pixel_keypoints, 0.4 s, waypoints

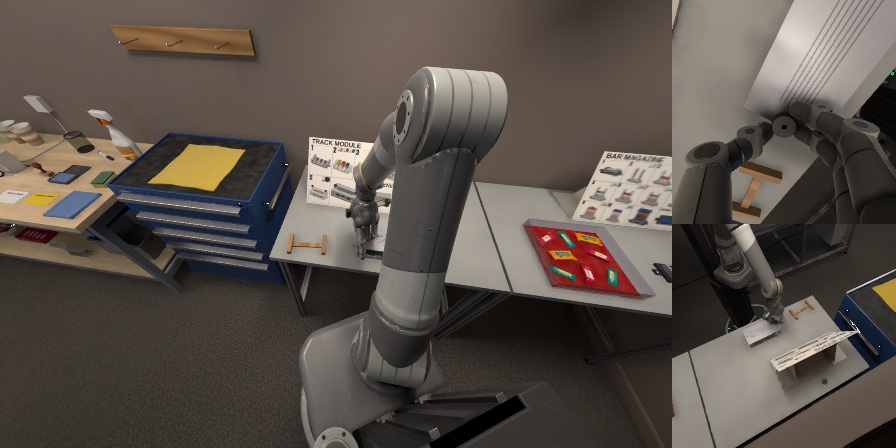R 96 36 878, 0 63 78, 31 74 -60, 24, tips 0 -25 176, 30 15 176, 0 22 178, -30 95 176. Base. Camera 788, 0 -63 -78

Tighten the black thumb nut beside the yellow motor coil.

R528484495518511489532518502t500496501i500511501m500505499r500523486 B500500500
